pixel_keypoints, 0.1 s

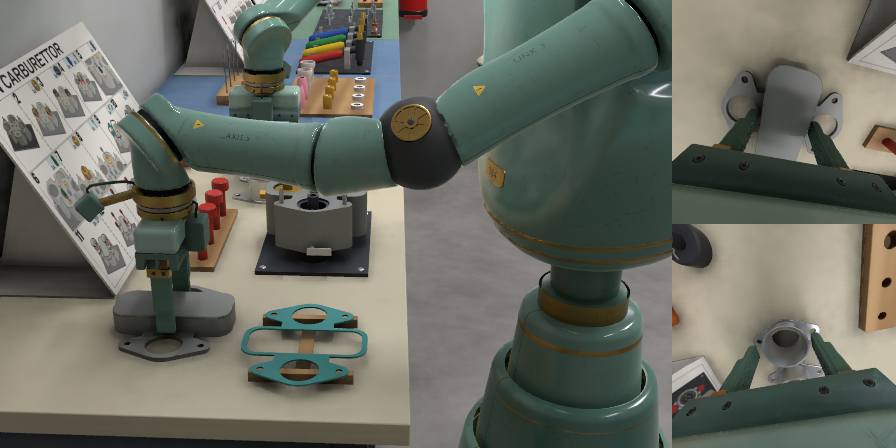R -114 -108 1464, 0 92 40, 100 2 -5, 72. L -191 96 1038, 0 92 40, 6 -40 91, 70. Base. Camera 529, -1 -92 -40

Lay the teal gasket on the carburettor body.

R428298500 L330471496347583499328642494
